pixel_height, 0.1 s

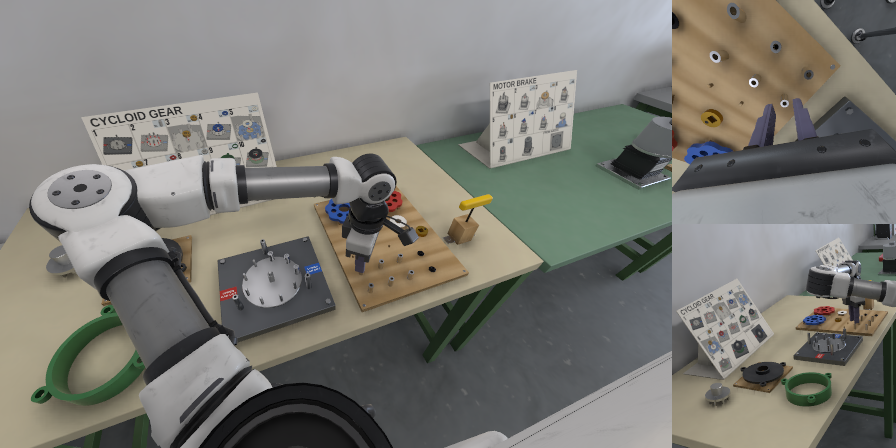R 59 490 362, 0 100 -1, -34 -1 -94, 26. Base. Camera 535, 0 72 70, 100 0 0

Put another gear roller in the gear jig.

R361263035 B500500500
